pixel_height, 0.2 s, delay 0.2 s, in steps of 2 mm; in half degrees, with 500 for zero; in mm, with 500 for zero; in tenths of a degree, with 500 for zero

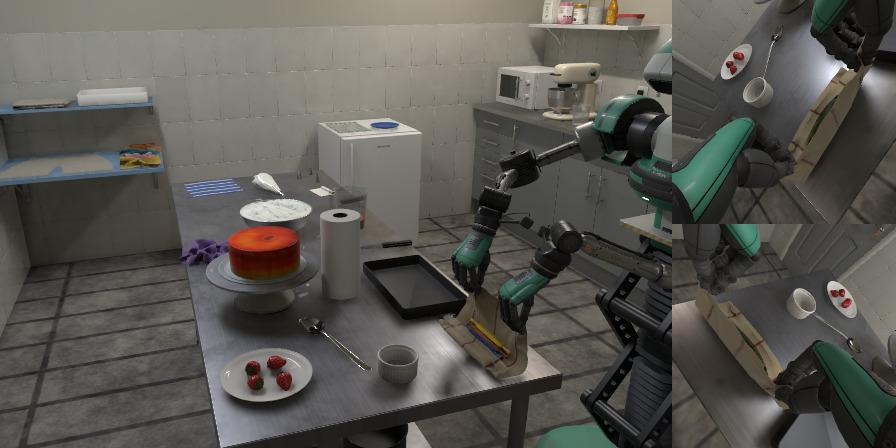R 337 642 1305, 13 98 11, -76 18 -63, 0, tips 13 43 124, 22 51 126, 4 51 125, -13 47 121, -27 49 109. L 391 643 1128, 17 98 -1, 98 -17 -7, 0, tips 14 -43 125, 21 -51 126, 3 -50 126, -12 -47 122, -28 -49 109. Base. Camera 1594, 0 34 94, 100 1 0

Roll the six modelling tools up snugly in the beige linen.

R477287475t506533483i497480490m501490494r500500500l500500500 L521323475500500501500t506466482i498521490m502511494l501499501 B500500500
